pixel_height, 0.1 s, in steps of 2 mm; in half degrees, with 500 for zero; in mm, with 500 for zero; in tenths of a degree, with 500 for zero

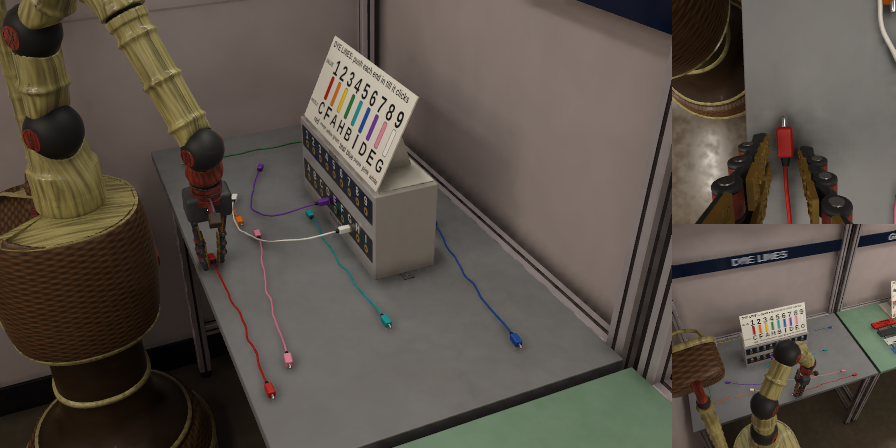R -290 861 1286, -8 98 16, 93 1 37, 24. Base. Camera 1737, -1 52 85, 100 3 0

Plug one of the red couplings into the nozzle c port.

R211254438500500500476 B500500500
